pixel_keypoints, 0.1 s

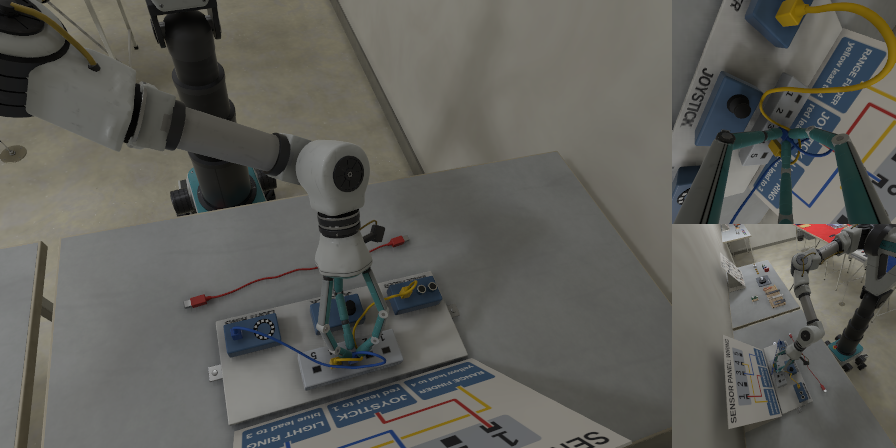R 26 198 629, 10 93 35, 27 31 -91, 12, tips 0 -10 199, 9 9 200, -10 10 199. Camera 1503, 9 -53 -84

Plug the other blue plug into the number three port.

R509589492513678492518694499t500500500i499492500m500492501
